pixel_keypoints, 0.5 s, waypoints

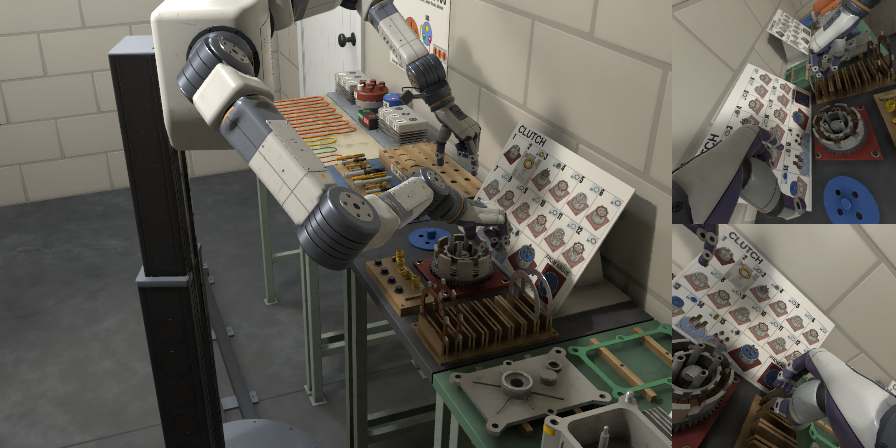R 309 46 1494, 32 80 51, 89 -44 14, 10, tips 15 34 125, 24 59 125, 6 59 125, -10 40 66, -21 39 59. L 279 -134 1715, 3 88 46, -76 -29 59, 50, tips 15 -2 125, 15 -92 126, 7 -43 74, -10 -41 66, -22 -39 59. Base. Camera 1746, -2 -89 -46

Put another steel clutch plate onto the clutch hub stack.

R693470468682555465693552466t499500500r500500499l500500500 L622337500606406501634418499t499501500i500499500m500500499r500500500l500500500
